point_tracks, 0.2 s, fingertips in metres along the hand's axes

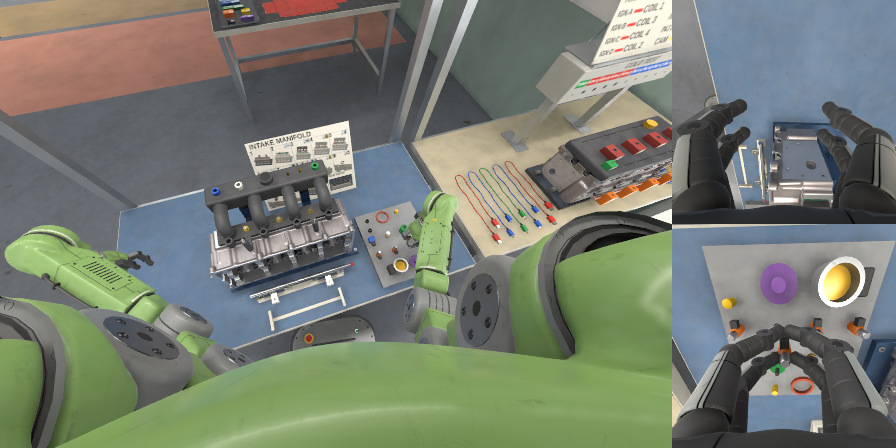R 293 62 901, 0 44 90, -95 28 -14, 0, tips 18 -6 146, 18 7 146, -18 13 147, -18 -12 147. L -555 163 683, 0 45 89, -32 -84 43, 84, tips 18 50 146, 18 -50 147, -18 -50 147, -18 50 147. Base. Camera 921, 0 -45 -89
0: (423.3, 225.7, 0.794)
1: (415.1, 238.6, 0.903)
2: (410.3, 240.2, 0.900)
3 thumb: (0.018, -0.006, 0.146)
4 index: (0.018, 0.007, 0.146)
5 middle: (-0.018, 0.013, 0.147)
6 ring: (-0.018, -0.012, 0.147)
10: (104.8, 268.1, 0.576)
11: (141.5, 263.2, 0.705)
12: (140.7, 297.6, 0.661)
13 thumb: (0.018, 0.050, 0.146)
14 index: (0.018, -0.050, 0.147)
15 middle: (-0.018, -0.050, 0.147)
16 ring: (-0.018, 0.050, 0.147)
base: (0.000, 0.000, 0.000)

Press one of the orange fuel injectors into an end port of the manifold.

0: (414.8, 218.6, 0.757)
1: (406.6, 232.5, 0.867)
2: (401.6, 234.1, 0.864)
3 thumb: (0.018, -0.004, 0.145)
4 index: (0.018, 0.004, 0.144)
5 middle: (-0.018, 0.009, 0.145)
6 ring: (-0.018, -0.007, 0.145)
10: (104.8, 268.1, 0.576)
11: (141.5, 263.1, 0.705)
12: (140.7, 297.7, 0.661)
